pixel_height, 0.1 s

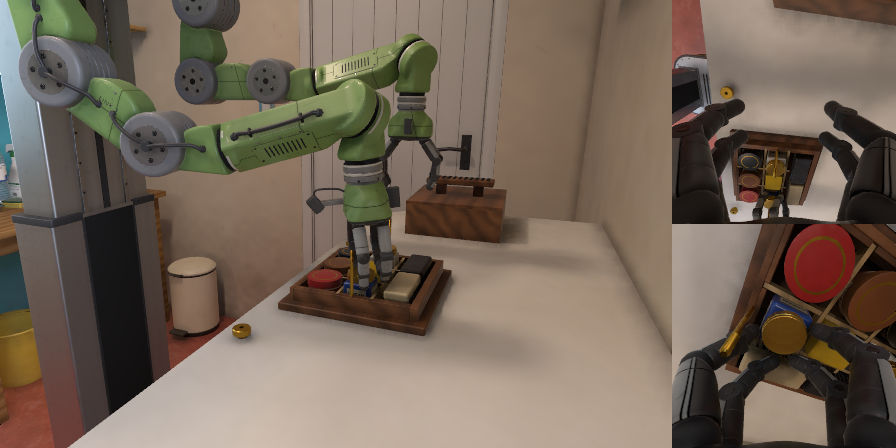R 58 272 708, 10 99 1, -11 0 99, 50, tips 19 -32 147, 18 35 147, -18 12 147, -18 -12 147. L 156 175 1002, 0 100 0, 96 0 -28, 79, tips 19 48 146, 18 -48 147, -18 -48 147, -18 48 146. Base. Camera 333, 0 26 97, 100 0 0

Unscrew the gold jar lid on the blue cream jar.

R371271062500500500501t500500500m500495500r500505500 L407180158500500500501t500500500i500500500m500500500 B500500500
